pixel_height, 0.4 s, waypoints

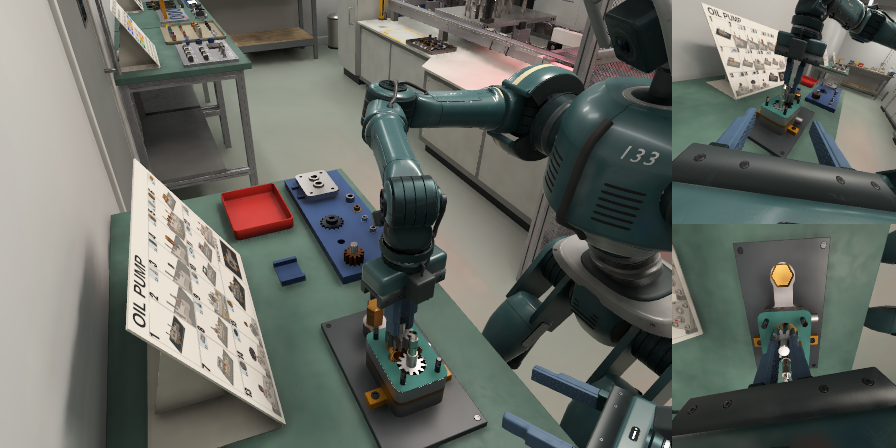R 85 510 474, 0 100 -1, 85 1 52, 15. L 222 494 333, -75 13 65, 66 1 75, 75. Base. Camera 631, -1 57 82, 100 2 0

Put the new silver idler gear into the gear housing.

R400327109500500500492 L528398138 B500500500
